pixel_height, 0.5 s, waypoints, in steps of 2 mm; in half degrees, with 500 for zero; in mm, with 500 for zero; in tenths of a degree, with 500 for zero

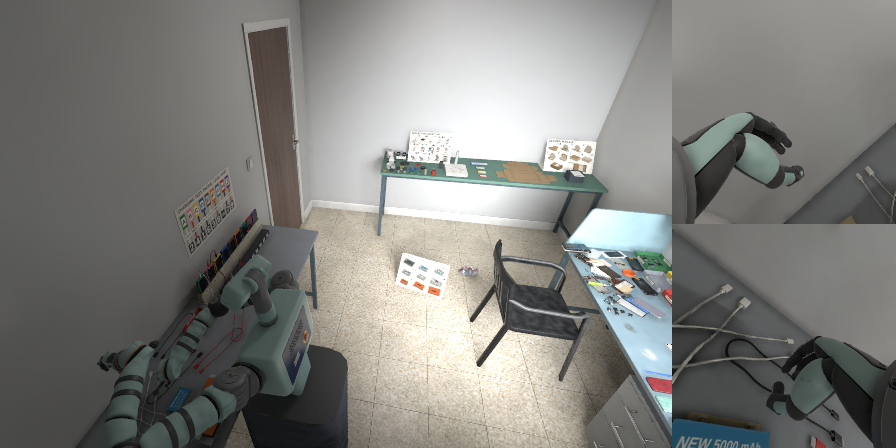R -731 1325 784, 0 100 0, -83 0 56, 8, tips 14 25 91, 15 54 92, 5 36 62. L -745 1002 648, -33 94 8, 92 34 -21, 28, tips 13 -19 104, 18 -59 105, 4 -60 105. Base. Camera 2147, -1 55 83, 100 1 0

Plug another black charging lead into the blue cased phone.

R163393389500505500499t500500500i500500500m500500500 L114368573500500500501t500501500i500499500m500499500 B500500500
